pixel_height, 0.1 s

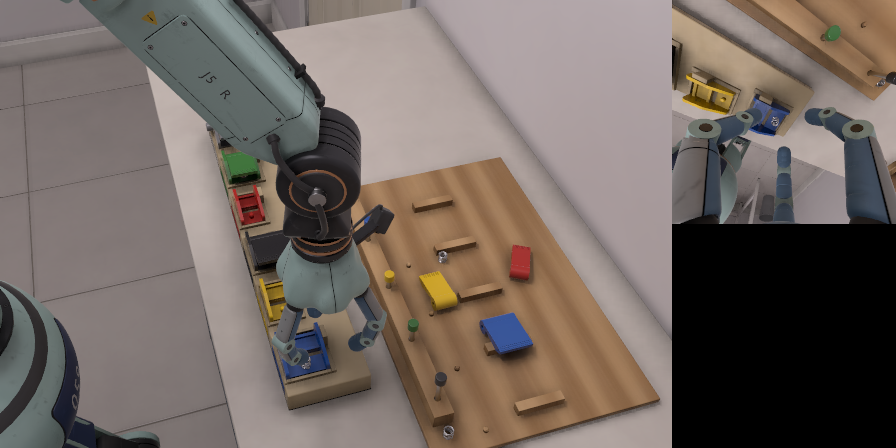R -13 700 495, 0 100 -1, 28 -1 -96, 56, tips 0 -37 147, 31 18 147, -31 18 147. Base. Camera 794, 0 73 69, 100 0 0

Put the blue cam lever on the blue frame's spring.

R359320105498500499503t500499500i502501500m498501500 B500500500
